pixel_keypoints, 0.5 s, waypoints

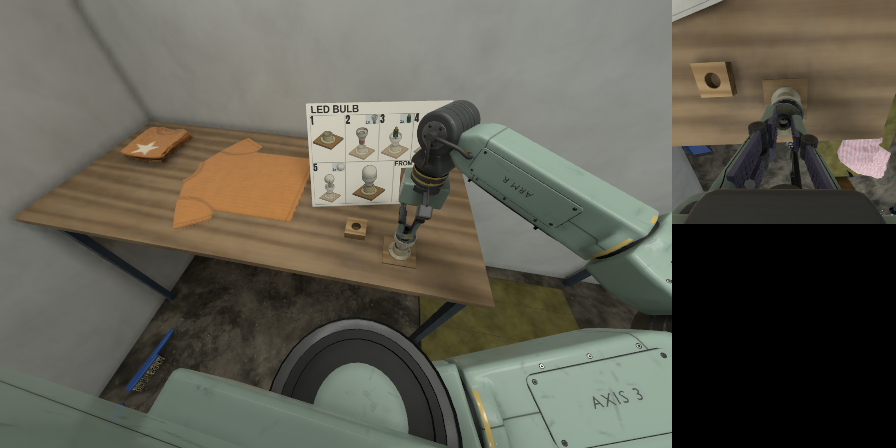R 174 5 542, 0 63 78, 97 19 -15, 17. Base. Camera 542, 0 -63 -78

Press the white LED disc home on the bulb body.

R586449506568503502575505507 B500500500
